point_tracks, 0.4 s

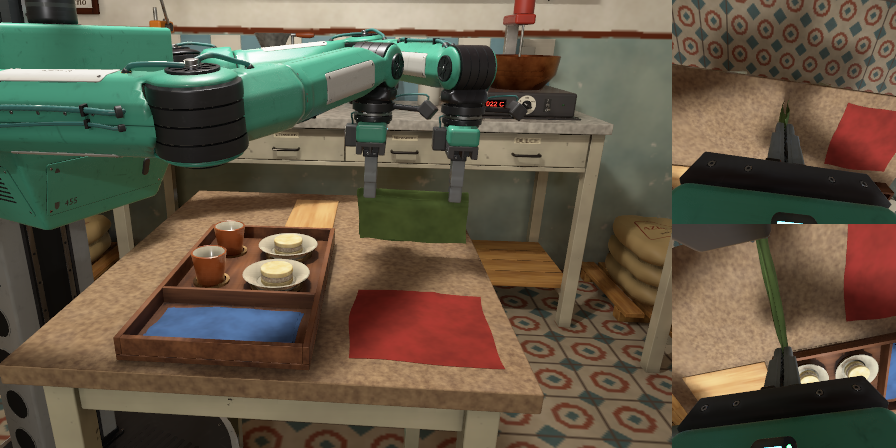R 60 -60 913, -2 94 34, -11 34 -94, 2. L 204 -51 900, -2 94 34, -11 33 -94, 2. Base. Camera 373, 1 -94 -34
0: (372.0, 119.5, 0.872)
1: (369.4, 187.0, 0.923)
2: (368.8, 190.4, 0.902)
10: (460.4, 123.2, 0.859)
11: (454.4, 195.1, 0.889)
12: (453.1, 191.6, 0.910)
base: (0.000, 0.000, 0.000)

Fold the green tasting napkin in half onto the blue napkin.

0: (355.4, 106.5, 0.827)
1: (353.6, 178.4, 0.877)
2: (352.7, 181.6, 0.858)
10: (450.0, 108.2, 0.812)
11: (443.9, 184.5, 0.843)
12: (442.8, 181.3, 0.862)
